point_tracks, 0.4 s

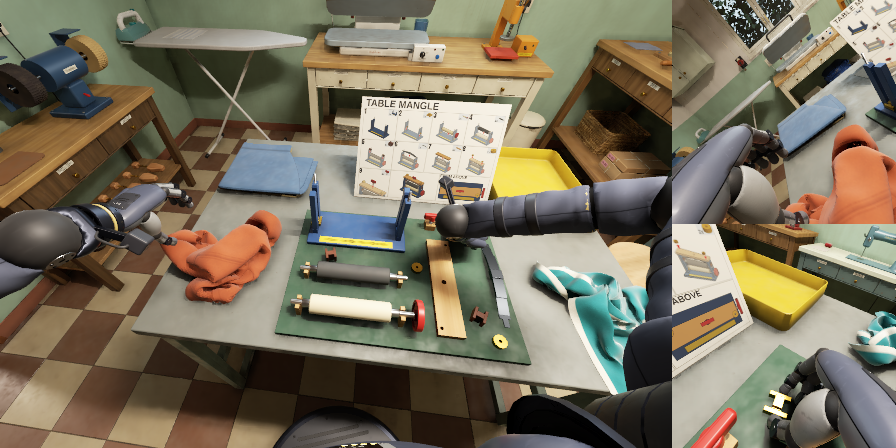R 338 29 750, -4 29 96, 99 -8 7, 14, tips 15 28 124, 15 70 126, 6 44 74, -10 40 66, -22 39 59. L -318 -6 540, 5 36 93, -15 93 -35, 66, tips 15 -6 125, 21 -87 125, 4 -87 125, -12 -88 122, -27 -88 109. Base. Camera 612, 0 -66 -75
0: (479.3, 220.7, 0.636)
1: (449.7, 234.0, 0.749)
2: (461.3, 232.9, 0.751)
3: (0.015, 0.028, 0.124)
4: (0.015, 0.070, 0.126)
5: (0.006, 0.044, 0.074)
6: (-0.010, 0.040, 0.066)
7: (-0.022, 0.039, 0.059)
10: (132.5, 192.5, 0.428)
11: (169.8, 240.4, 0.525)
12: (184.8, 201.1, 0.555)
13: (0.015, -0.006, 0.125)
14: (0.021, -0.087, 0.125)
15: (0.004, -0.087, 0.125)
16: (-0.012, -0.088, 0.122)
17: (-0.027, -0.088, 0.109)
base: (0.000, 0.000, 0.000)

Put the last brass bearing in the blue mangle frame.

0: (479.7, 218.6, 0.632)
1: (452.0, 232.2, 0.746)
2: (458.9, 231.6, 0.747)
3: (0.016, 0.039, 0.122)
4: (0.017, 0.055, 0.123)
5: (0.006, 0.044, 0.069)
6: (-0.010, 0.040, 0.060)
7: (-0.020, 0.039, 0.055)
10: (132.5, 192.4, 0.429)
11: (169.8, 240.3, 0.526)
12: (184.8, 201.0, 0.556)
16: (-0.012, -0.089, 0.122)
17: (-0.027, -0.090, 0.109)
base: (0.000, 0.000, 0.001)
